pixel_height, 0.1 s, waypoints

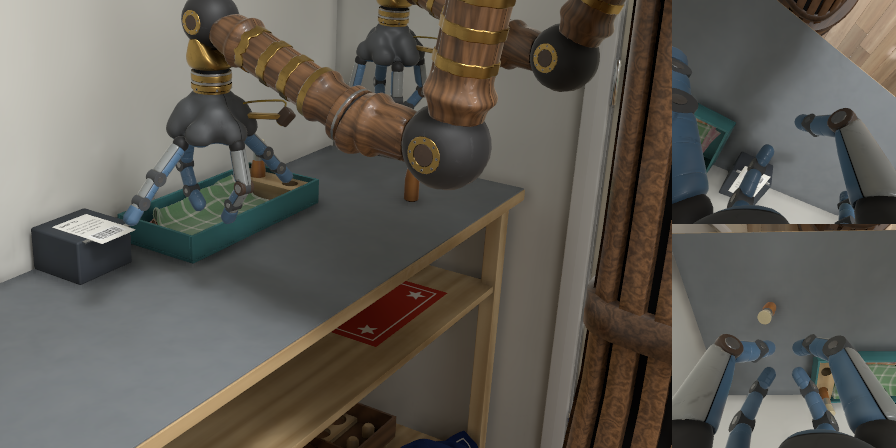R 114 522 1915, -3 100 2, -98 -2 -19, 42, tips 0 -31 179, 31 0 179, 0 31 179, -31 0 179. L -170 540 1430, 0 100 0, 70 0 -72, 50, tips 0 35 179, 146 0 157, 0 -35 179, -145 0 158. Base. Camera 700, 1 37 93, 100 -3 0

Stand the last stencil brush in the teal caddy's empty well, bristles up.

R404115177499500499501t500499500i500500500m500500500r499500500 L212205159500500500501t500500500i499500500m499499500r501500500 B500501500
